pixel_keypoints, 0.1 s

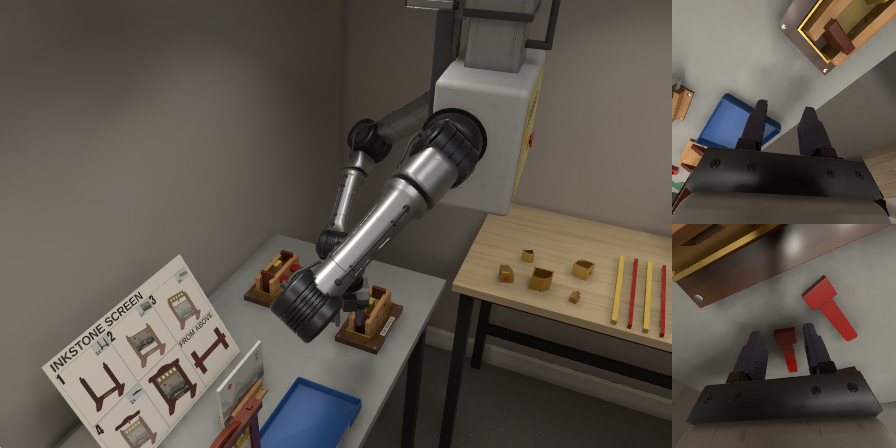R -6 203 1701, 0 85 53, -59 43 -69, 46. L 28 226 1458, -1 85 53, 100 -4 7, 40. Base. Camera 1114, 0 -85 -53

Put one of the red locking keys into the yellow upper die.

R497557502504600502490617502 L511579500 B500500500
